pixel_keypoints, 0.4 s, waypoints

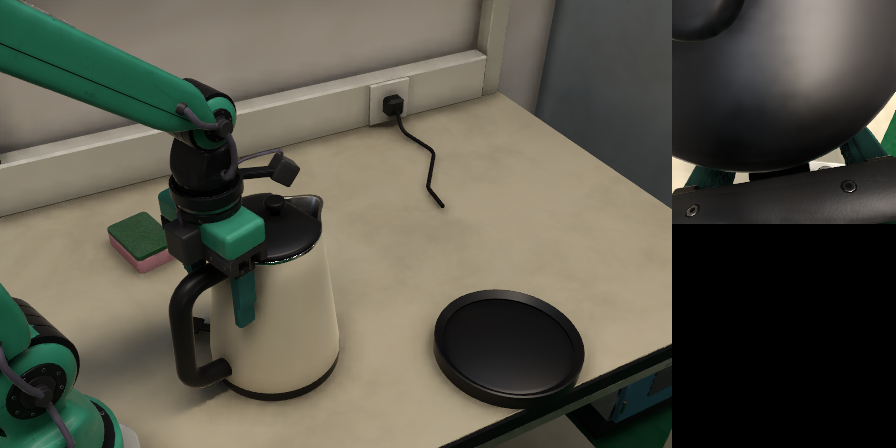R -123 78 773, 0 80 61, 73 42 -55, 66. Camera 671, 0 -80 -60

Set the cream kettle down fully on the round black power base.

R373472500370591488400624513
